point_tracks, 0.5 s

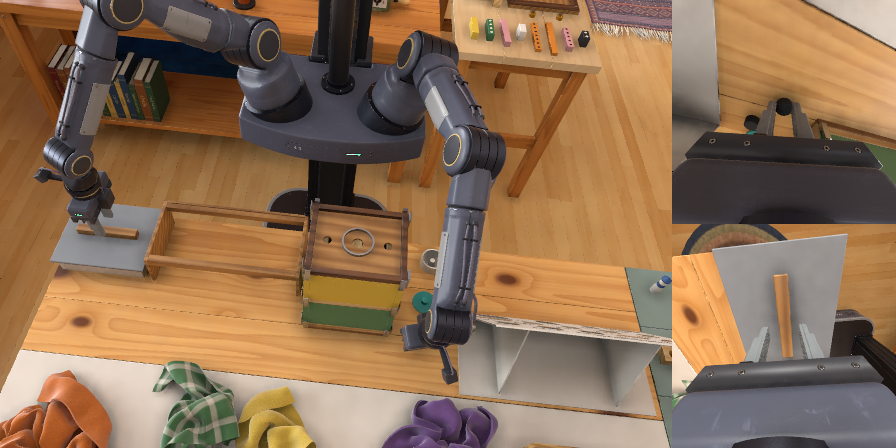R -531 -4 1212, -6 57 82, 9 -81 57, 42. L 183 261 1174, -10 35 93, -98 10 -15, 22. Camera 1122, 6 -57 -82
0: (85.3, 188.5, 1.114)
1: (97.8, 232.5, 1.194)
2: (107.1, 210.5, 1.230)
10: (432.4, 332.3, 1.062)
11: (408.5, 342.3, 1.171)
12: (426.9, 339.7, 1.177)

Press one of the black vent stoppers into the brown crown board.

0: (85.3, 188.5, 1.114)
1: (97.8, 232.5, 1.194)
2: (107.1, 210.4, 1.230)
10: (444.0, 309.4, 0.979)
11: (419.3, 322.2, 1.088)
12: (434.6, 320.1, 1.093)
